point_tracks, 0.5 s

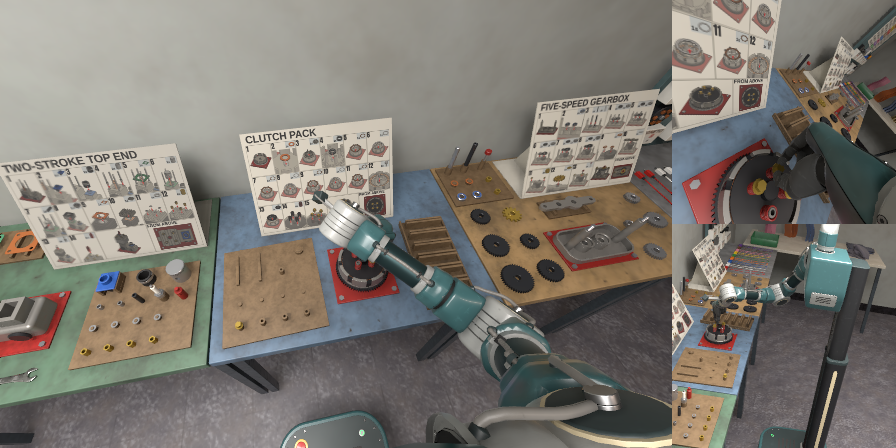R 87 53 741, 0 59 80, 78 -51 37, 1, tips 14 35 124, 16 57 125, 7 45 63, -10 42 56, -22 42 51. Base. Head -11 53. Camera 1528, 0 -60 -80
0: (373.2, 214.8, 0.645)
1: (365.4, 245.5, 0.737)
2: (371.4, 241.2, 0.745)
3: (0.014, 0.035, 0.124)
4: (0.016, 0.057, 0.125)
5: (0.007, 0.045, 0.063)
6: (-0.010, 0.042, 0.056)
7: (-0.022, 0.042, 0.051)
base: (0.000, 0.000, 0.000)
head: (-0.192, 0.924)

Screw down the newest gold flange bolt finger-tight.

0: (373.3, 214.0, 0.644)
1: (367.5, 246.8, 0.733)
2: (370.1, 239.3, 0.746)
3: (0.014, 0.032, 0.124)
4: (0.016, 0.060, 0.126)
5: (0.007, 0.044, 0.064)
6: (-0.010, 0.043, 0.056)
7: (-0.021, 0.042, 0.051)
